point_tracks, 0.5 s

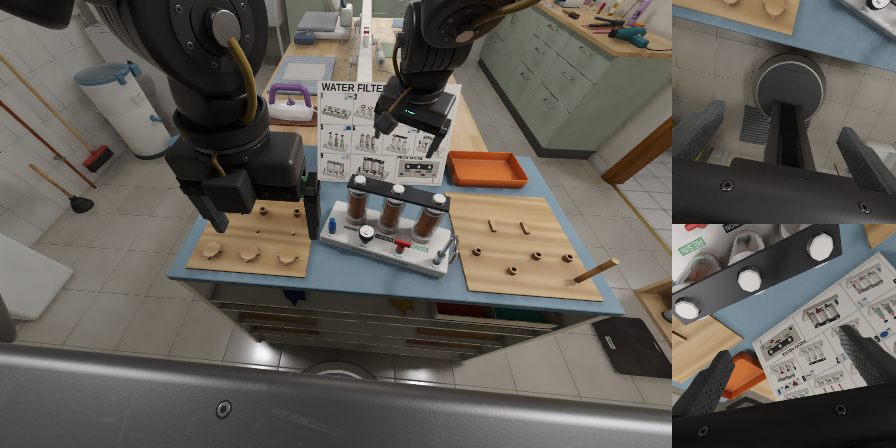R 140 -170 497, 8 29 95, -88 -43 21, 103. L -88 1 307, 0 60 80, 100 7 -5, 110. Camera 1467, 0 -60 -80
0: (417.1, 93.2, 0.383)
1: (431.9, 151.3, 0.484)
2: (375.8, 129.8, 0.510)
10: (233.7, 142.3, 0.210)
11: (316.3, 227.6, 0.303)
12: (215.8, 220.6, 0.310)

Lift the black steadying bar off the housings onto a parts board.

0: (408.0, 95.3, 0.392)
1: (421.0, 161.9, 0.481)
2: (377.6, 130.1, 0.523)
10: (233.2, 142.3, 0.210)
11: (316.0, 227.6, 0.303)
12: (215.4, 220.7, 0.310)
